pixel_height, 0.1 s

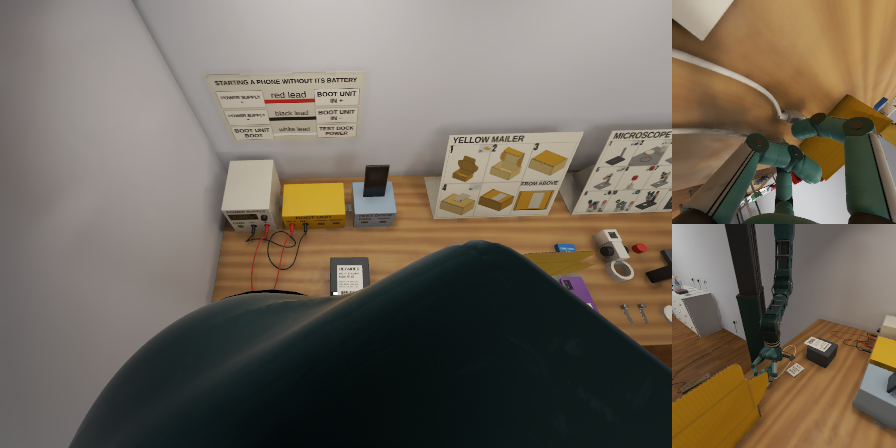R 334 888 157, 60 79 15, 77 -62 16, 28, tips 0 29 104, 16 9 136, -17 10 136. Base. Head -42 62. Camera 900, 0 88 47, 100 0 0

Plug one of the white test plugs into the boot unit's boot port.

R443312010509500502501t500501501i500500500m500500500 B500500500 E501500
